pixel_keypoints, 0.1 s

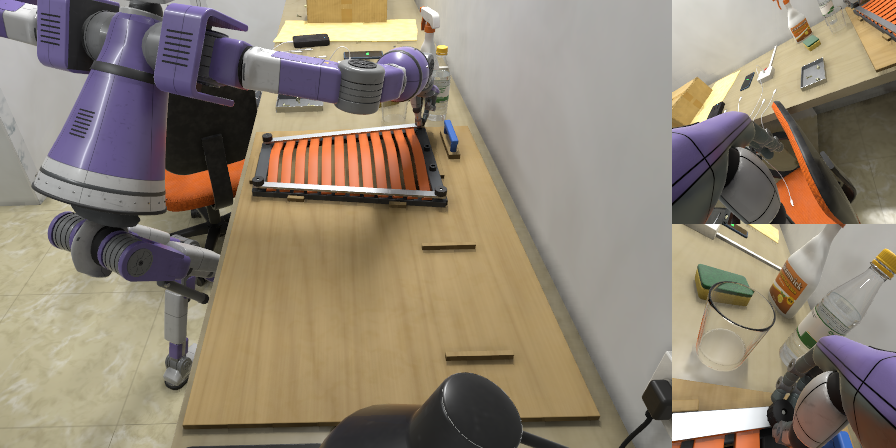R 235 -292 1450, 3 79 61, 43 -56 70, 16, tips 10 32 123, 24 62 125, 6 64 125, -10 43 56. L -630 -512 1516, 2 79 61, -90 29 -34, 96, tips 15 12 123, 21 -106 124, 4 -106 125, -13 -107 122. Base. Camera 1479, -3 -79 -61

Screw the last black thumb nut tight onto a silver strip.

R586282500581346503584341496t513531486i497485494m499484493r500501500 L274176500 B500500500
